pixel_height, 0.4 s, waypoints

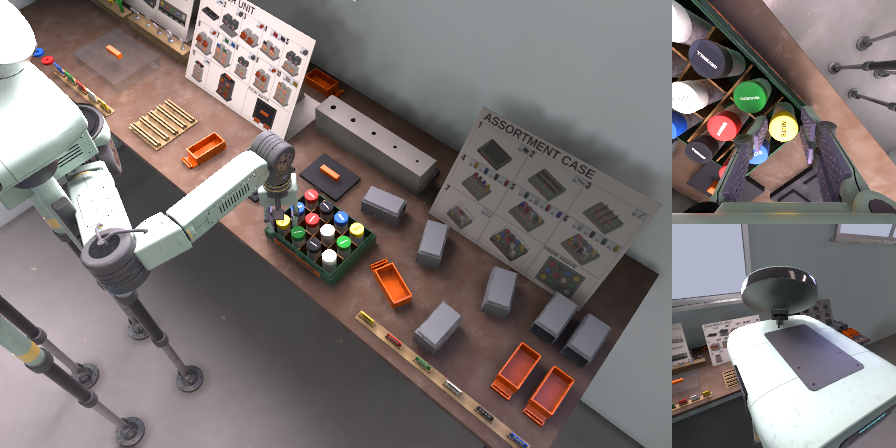R -127 1078 730, 0 100 0, -100 0 -7, 43. Base. Camera 1143, 0 83 56, 100 0 0

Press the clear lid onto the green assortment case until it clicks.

R281215084500499500500 B500500500
